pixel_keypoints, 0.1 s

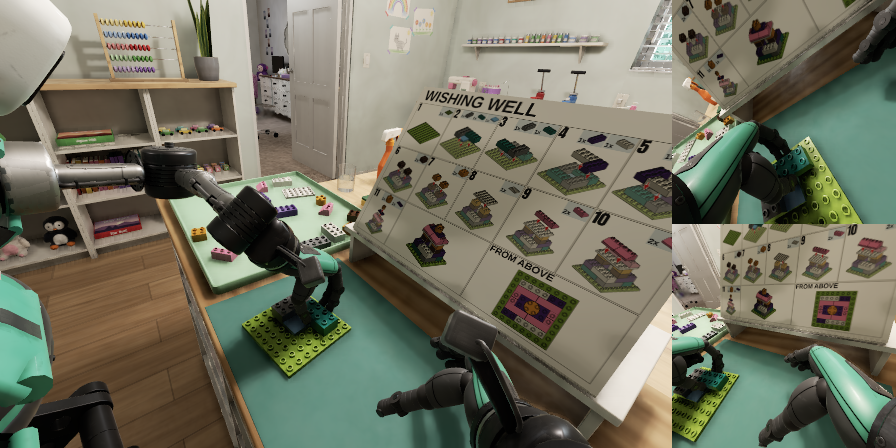R 97 180 364, -51 37 77, 71 -31 63, 96, tips 15 -12 123, 21 106 124, 4 106 125, -13 107 122, -28 104 102. L -31 142 498, -5 88 47, -72 30 -63, 26, tips 15 -26 124, 23 -67 124, 5 -67 125, -10 -43 56, -22 -42 51. Camera 393, 4 -88 -48

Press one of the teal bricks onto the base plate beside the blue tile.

R675723500 L482536499472635508487621491t500501500i500501500m500501500r500500500l501501501
